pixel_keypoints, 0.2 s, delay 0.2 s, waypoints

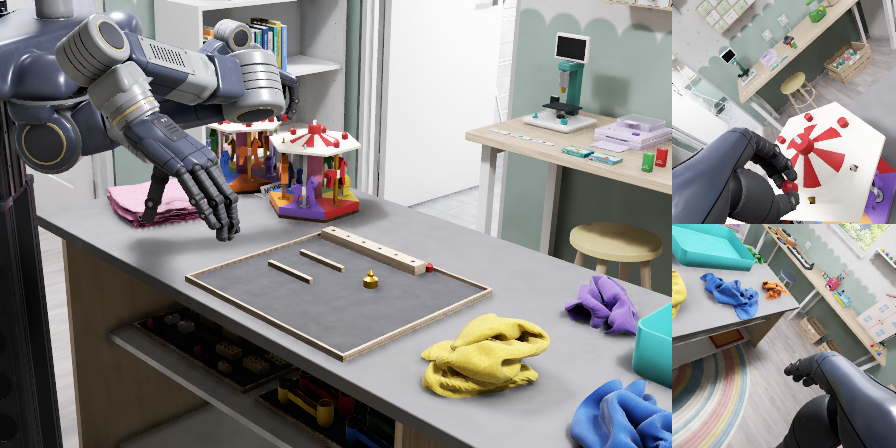R -184 -5 1224, -1 94 35, 93 13 -34, 96, tips 15 -12 123, 21 106 124, 4 106 125, -13 107 122, -28 104 102. L -124 -260 2318, 5 92 40, -77 29 -57, 8, tips 15 -35 125, 24 -57 125, 6 -58 126, -10 -42 58, -21 -41 52. Base. Camera 816, 2 -94 -35

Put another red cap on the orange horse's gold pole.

R350355499314484499395503500t500500500 L444285506444360507451357505t500492498i499502499m501505498r500500500l500500500 B500500500
